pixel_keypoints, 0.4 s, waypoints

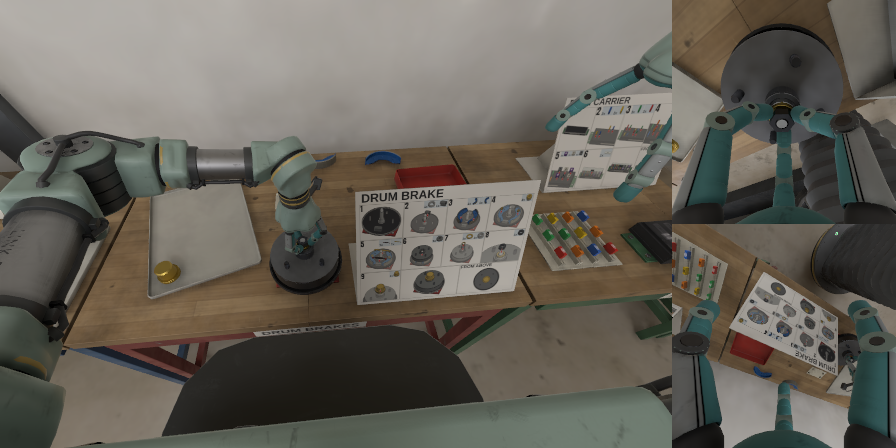R 373 -97 358, 0 61 79, -100 7 -5, 142, tips 0 -82 147, 71 41 147, -71 41 147. L -79 42 649, 1 62 79, 100 -7 4, 22, tips 0 18 146, 19 -11 145, -15 -8 146. Base. Head -5 52. Camera 681, 0 -61 -79

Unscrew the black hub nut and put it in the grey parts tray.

R868239501834385501720395501 L460476500471524499462524500t500492497i491506497m511506495 B500500500
